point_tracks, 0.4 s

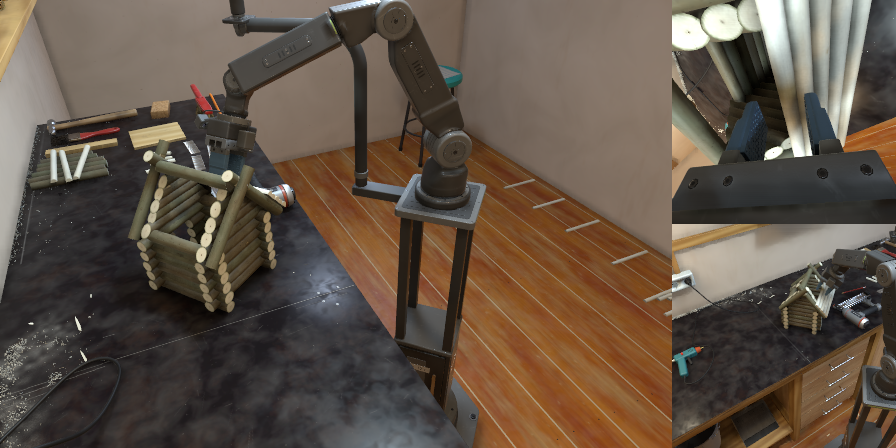R -230 -107 1038, -20 97 15, 43 -5 90, 40. Camera 701, -4 -83 -56
0: (234.1, 114.1, 1.020)
1: (215.2, 171.2, 1.011)
2: (233.4, 172.3, 1.065)

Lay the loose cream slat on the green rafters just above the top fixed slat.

0: (234.0, 78.4, 0.993)
1: (214.6, 136.7, 0.984)
2: (233.3, 139.7, 1.038)
